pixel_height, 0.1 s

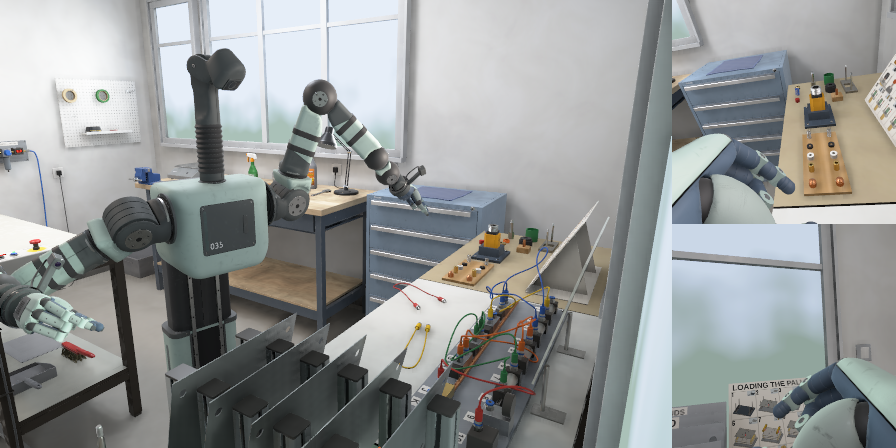R -362 313 628, 91 41 2, 23 -46 -86, 17, tips 12 19 105, 13 60 105, 5 37 62, -8 34 55. L 277 324 1415, 61 79 -8, -15 1 -99, 16, tips 13 -19 104, 13 -59 105, 6 -36 62, -8 -34 55. Base. Camera 632, 0 25 97, 100 1 0

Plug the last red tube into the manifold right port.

R091325319500500500499t500500500i499500500m500500500r500500500 L422221271499519499501t500500500i500500500m500500499r500500500 B500500500
